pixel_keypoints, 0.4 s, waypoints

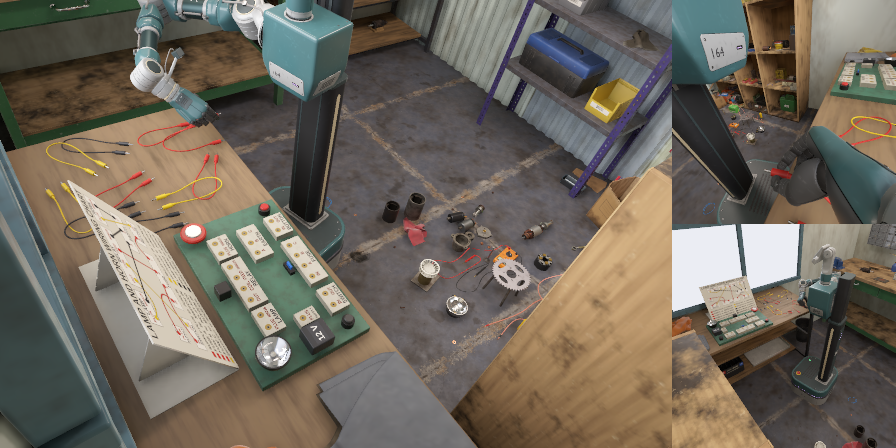R -376 -333 1527, 34 18 92, 72 58 -38, 2, tips 17 34 124, 16 57 126, 7 44 68, -10 41 60, -22 41 54. Base. Camera 1791, 14 -66 -74

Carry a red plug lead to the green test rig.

R354313498375336497379339499t501505499i501495499m500500500r500500500l500500500
